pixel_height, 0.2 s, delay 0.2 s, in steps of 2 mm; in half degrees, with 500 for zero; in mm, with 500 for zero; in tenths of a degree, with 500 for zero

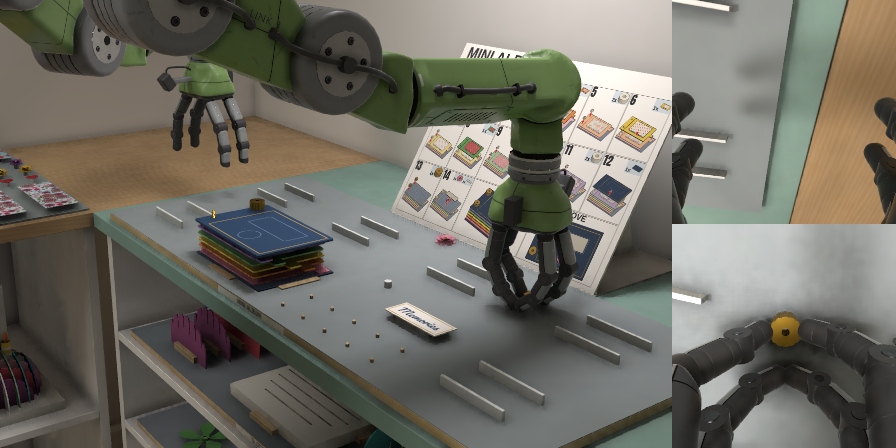R 232 449 1061, 0 100 0, 76 0 -64, 15, tips 18 -14 146, 18 17 146, -18 6 146, -18 -5 146. L -210 389 1538, 0 100 0, -68 0 74, 122, tips 18 69 147, 18 -69 147, -18 -69 147, -18 69 147. Base. Camera 1277, 0 32 95, 100 -1 0

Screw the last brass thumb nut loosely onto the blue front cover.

R525281423500500500485t500509496i500485494m500487494r500513493 L209148444500500500499t500500500i500500500m500500500r500499500 B500500500
